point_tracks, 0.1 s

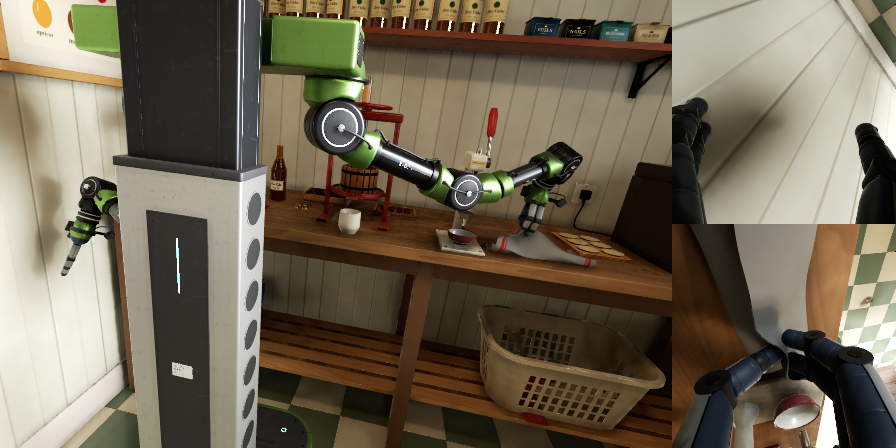R 588 20 1075, -30 95 11, -13 8 -99, 0, tips 0 -8 145, 12 7 145, -12 7 145. L -846 91 1092, -65 64 41, 29 71 -64, 126, tips 0 75 145, 12 -74 147, -12 -74 147. Camera 1263, 10 -95 -29
0: (536.5, 192.8, 1.062)
1: (521.3, 229.2, 1.085)
2: (523.9, 229.8, 1.065)
3: (0.000, -0.008, 0.145)
4: (0.012, 0.007, 0.145)
5: (-0.012, 0.007, 0.145)
10: (82.6, 227.7, 1.043)
11: (64.2, 269.8, 1.045)
12: (74.0, 234.7, 1.139)
13: (0.000, 0.075, 0.145)
14: (0.012, -0.074, 0.147)
15: (-0.012, -0.074, 0.147)

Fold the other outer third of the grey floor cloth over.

0: (534.1, 194.3, 1.067)
1: (518.6, 230.3, 1.093)
2: (520.9, 231.0, 1.073)
3: (0.000, -0.006, 0.144)
4: (0.012, 0.005, 0.144)
5: (-0.012, 0.004, 0.144)
10: (82.6, 227.7, 1.043)
11: (64.3, 269.8, 1.045)
12: (74.0, 234.7, 1.139)
